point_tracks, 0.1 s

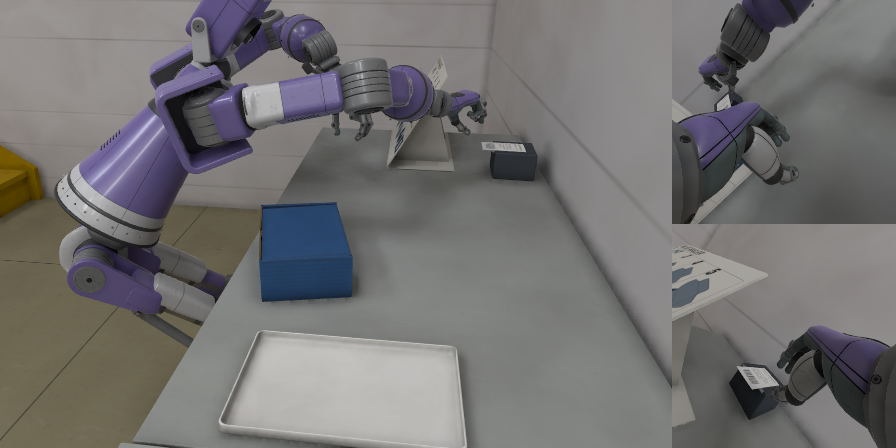R 353 -258 1452, 52 58 63, 67 -73 12, 29, tips 15 25 124, 23 69 125, 6 69 126, -10 40 66. L 32 -235 1450, -11 89 44, -94 -24 25, 41, tips 15 -19 124, 23 -75 125, 6 -75 125, -10 -40 66. Base. Camera 1300, 1 -91 -41
0: (453.5, 89.4, 1.377)
1: (465.3, 130.0, 1.449)
2: (477.4, 116.6, 1.455)
3: (0.015, 0.025, 0.124)
4: (0.023, 0.069, 0.125)
5: (0.006, 0.069, 0.126)
6: (-0.010, 0.040, 0.066)
10: (352.9, 85.4, 1.396)
11: (336.0, 129.5, 1.457)
12: (358.5, 134.2, 1.442)
13: (0.015, -0.019, 0.124)
14: (0.023, -0.075, 0.125)
15: (0.006, -0.075, 0.125)
16: (-0.010, -0.040, 0.066)
base: (0.000, 0.000, 0.000)

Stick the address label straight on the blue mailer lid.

0: (453.5, 89.5, 1.377)
1: (465.3, 130.2, 1.449)
2: (477.5, 116.9, 1.455)
4: (0.024, 0.068, 0.126)
5: (0.006, 0.068, 0.125)
6: (-0.009, 0.040, 0.066)
10: (352.9, 85.6, 1.397)
11: (336.0, 129.6, 1.458)
12: (358.6, 134.3, 1.442)
